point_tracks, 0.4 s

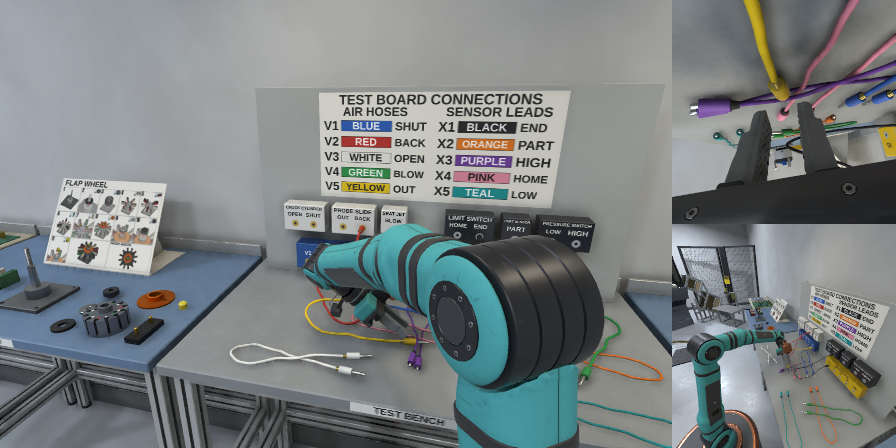R 150 235 908, 77 63 11, 14 -33 93, 23. Base. Camera 563, -1 -95 -33
0: (361.0, 294.2, 0.895)
1: (401.4, 332.4, 0.888)
2: (401.1, 321.4, 0.928)
base: (0.000, 0.000, 0.000)

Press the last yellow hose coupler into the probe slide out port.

0: (364.8, 301.9, 0.901)
1: (405.0, 340.0, 0.893)
2: (404.5, 328.9, 0.934)
